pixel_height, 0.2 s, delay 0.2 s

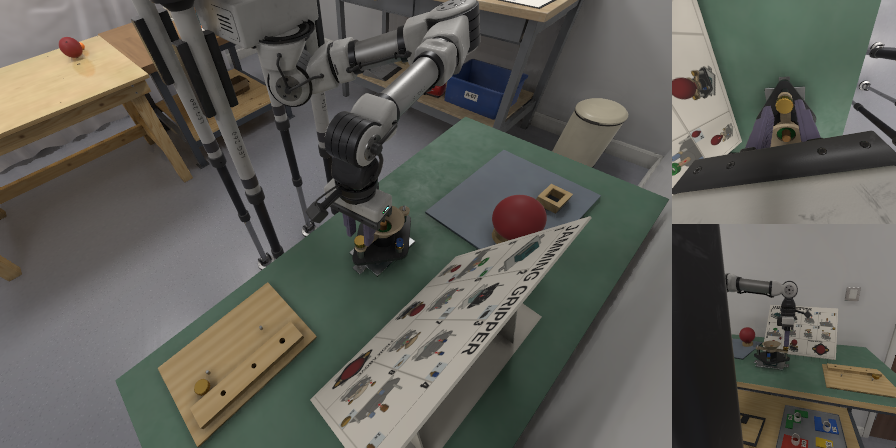R 2 496 378, 1 100 0, -79 1 61, 31. Base. Camera 618, -7 77 63, 100 9 0

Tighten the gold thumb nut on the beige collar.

R359233124499395500500 B500500500
